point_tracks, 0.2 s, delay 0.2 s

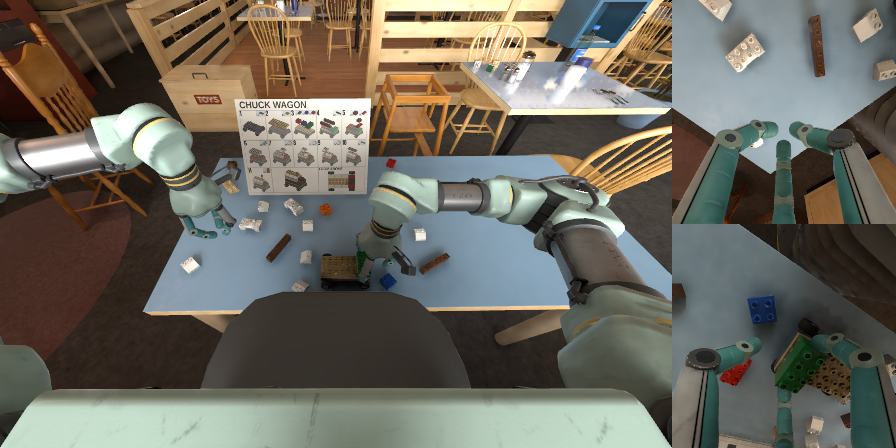R 91 100 574, -5 62 79, -100 -3 -5, 65, tips 0 -37 147, 37 21 146, -35 21 146. L -279 12 534, 0 62 78, 97 18 -14, 16, tips 0 16 146, 14 -8 146, -13 -8 147. Base. Head 0 52. Camera 1288, 0 -62 -78
0: (380.5, 235.0, 0.479)
1: (386.8, 262.2, 0.576)
2: (354.1, 261.5, 0.572)
3: (0.000, -0.037, 0.147)
4: (0.037, 0.021, 0.146)
5: (-0.035, 0.021, 0.146)
10: (192.8, 191.3, 0.440)
11: (224.6, 229.6, 0.531)
12: (211.1, 226.9, 0.536)
13: (0.000, 0.016, 0.146)
14: (0.014, -0.008, 0.146)
15: (-0.013, -0.008, 0.147)
base: (0.000, 0.000, 0.000)
head: (-0.001, 0.901)

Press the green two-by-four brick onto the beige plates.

0: (380.0, 235.1, 0.480)
1: (384.8, 262.5, 0.574)
2: (357.7, 262.2, 0.573)
4: (-0.010, 0.016, 0.128)
5: (0.009, 0.014, 0.130)
10: (193.1, 191.1, 0.441)
11: (224.8, 229.4, 0.532)
12: (211.3, 226.7, 0.537)
head: (0.002, 0.900)
